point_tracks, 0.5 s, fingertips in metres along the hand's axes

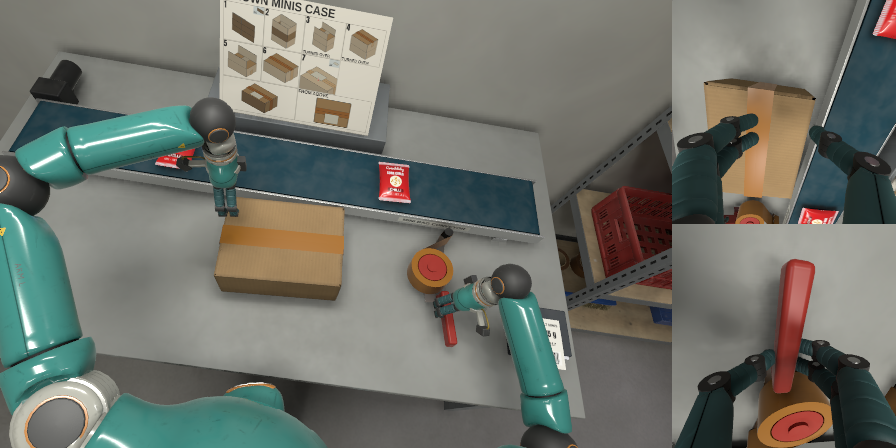R 273 208 964, -27 41 87, -95 2 -31, 16, tips 0 -16 144, 12 19 146, -12 15 147. L -226 -62 849, -11 45 88, -4 -89 45, 56, tips 0 37 146, 12 -36 146, -12 -36 147. Base. Camera 1745, 11 -46 -88
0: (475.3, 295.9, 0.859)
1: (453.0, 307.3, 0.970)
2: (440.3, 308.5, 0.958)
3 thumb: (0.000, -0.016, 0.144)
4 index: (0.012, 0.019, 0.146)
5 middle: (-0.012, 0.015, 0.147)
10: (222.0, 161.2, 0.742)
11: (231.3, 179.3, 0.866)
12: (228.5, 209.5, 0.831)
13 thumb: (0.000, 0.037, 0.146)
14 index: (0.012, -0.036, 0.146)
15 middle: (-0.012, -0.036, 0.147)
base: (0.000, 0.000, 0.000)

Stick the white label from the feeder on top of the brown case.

0: (465.9, 298.4, 0.867)
1: (447.9, 308.0, 0.978)
2: (440.8, 311.2, 0.972)
3 thumb: (0.000, 0.012, 0.129)
4 index: (0.012, -0.010, 0.132)
5 middle: (-0.012, -0.004, 0.138)
10: (221.9, 161.2, 0.742)
11: (231.2, 179.4, 0.865)
12: (228.4, 209.6, 0.831)
15 middle: (-0.012, -0.035, 0.147)
